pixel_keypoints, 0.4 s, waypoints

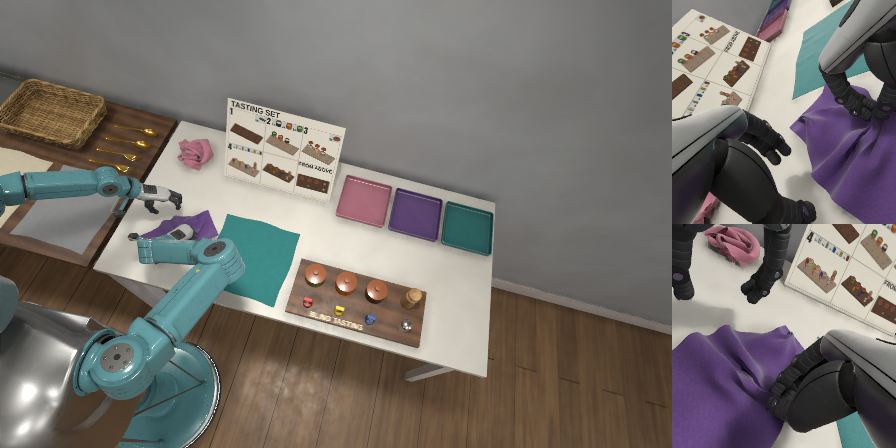R -526 60 1277, -25 34 91, 60 -68 42, 0, tips 17 42 123, 21 56 125, 4 55 124. L -585 -53 1277, -9 45 89, -93 28 -24, 55, tips 15 -12 124, 21 -82 125, 4 -82 125. Base. Camera 2051, 10 -45 -89

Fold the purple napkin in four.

R348510501346527498349520498t502521490i499484493m500493497 L324463505323494504348484506t500502500i500499500m500499500 B500500500
